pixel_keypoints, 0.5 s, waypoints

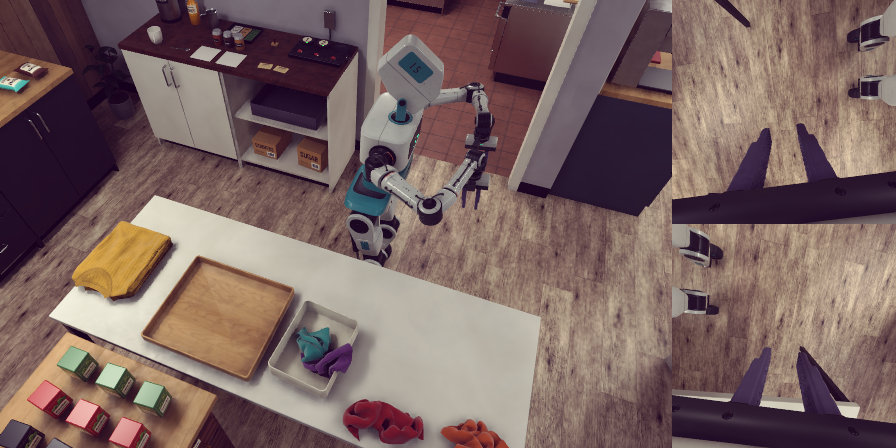R 568 -81 1971, 13 67 73, 93 16 -32, 38. L 648 -258 2119, 14 67 73, -93 -17 32, 38. Base. Camera 1721, -1 -64 -77

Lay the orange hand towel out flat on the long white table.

R634439500625469500639472500 L643383500 B646501500
